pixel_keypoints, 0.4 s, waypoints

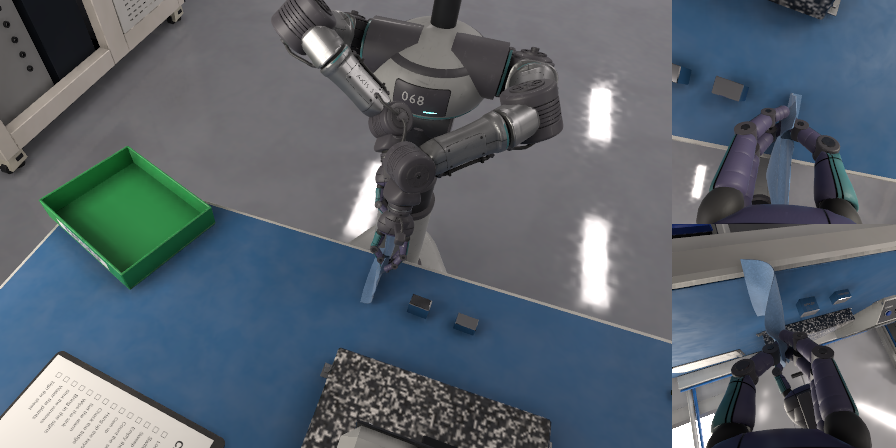R 99 -10 871, 2 100 0, 96 -2 -27, 0, tips 0 -2 96, 8 2 97, -8 1 97. L 84 65 810, -14 87 48, -98 -18 4, 0, tips 0 5 96, 8 -1 97, -8 0 97. Camera 1622, 2 -62 -78

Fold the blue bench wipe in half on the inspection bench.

R570411527565509526577509526t500514492i500488493m500489494 L583484530562575528573579528t500484491i500511494m500513493
